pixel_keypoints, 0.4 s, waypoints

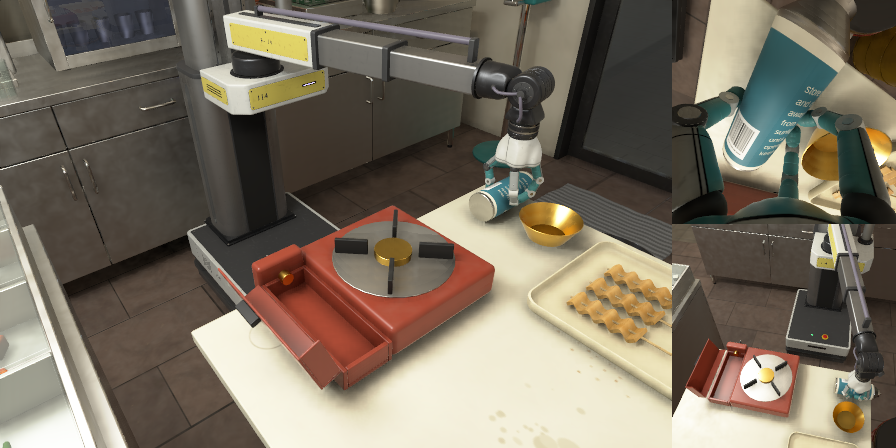R 387 -61 1091, 4 82 57, 60 43 -67, 50, tips 0 -55 146, 11 20 141, -10 20 141. Camera 623, -4 -82 -57

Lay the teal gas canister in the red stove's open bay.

R684362481664431478685445486t500541490i486477488m512477488
